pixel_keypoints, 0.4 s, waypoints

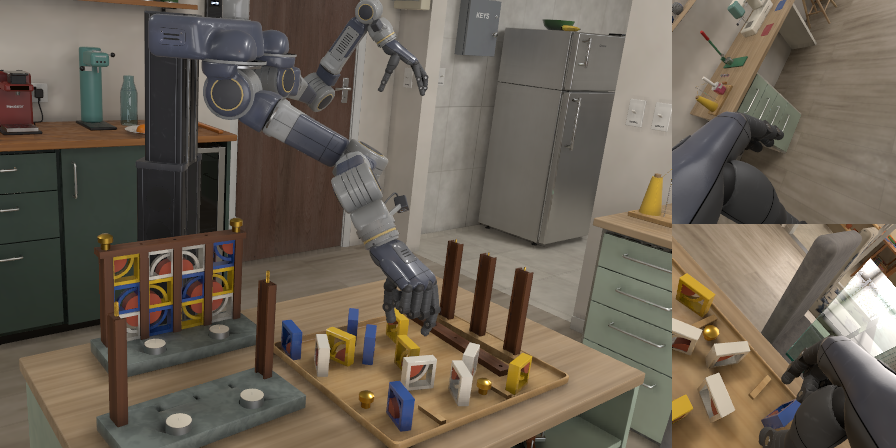R 120 161 1105, -7 96 29, 79 23 -57, 32, tips 15 14 124, 15 79 125, 6 43 74, -10 41 65, -22 39 59. L 188 -383 1904, -8 96 28, -99 -10 6, 96, tips 15 12 123, 21 -106 124, 4 -106 125, -13 -107 122, -28 -104 102. Base. Camera 604, 7 -96 -28

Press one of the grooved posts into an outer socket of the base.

R644496555622587556649602550t500500500i500500500m500500499r500500500l500500500 L569234500t500500500 B500500500
